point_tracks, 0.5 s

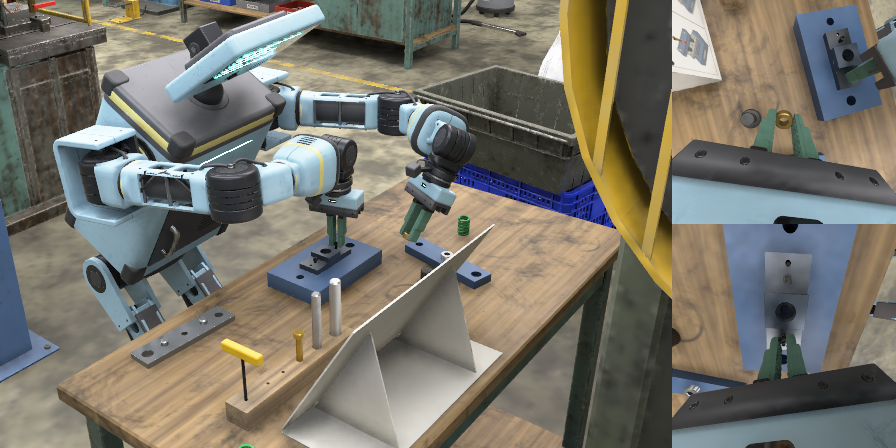R 2 36 1828, 1 89 46, -93 -16 33, 9. L 156 19 1750, -42 88 23, -43 -41 80, 22. Base. Camera 940, -1 -89 -46
0: (335.4, 189.8, 1.773)
1: (342.0, 240.2, 1.823)
2: (329.9, 237.9, 1.833)
10: (434.1, 181.6, 1.723)
11: (403.8, 227.8, 1.767)
12: (413.9, 236.2, 1.733)
base: (0.000, 0.000, 0.000)

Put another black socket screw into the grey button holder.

0: (335.2, 193.1, 1.776)
1: (340.0, 242.7, 1.828)
2: (331.4, 241.5, 1.834)
10: (434.1, 181.5, 1.723)
11: (406.4, 230.0, 1.758)
12: (411.2, 234.0, 1.742)
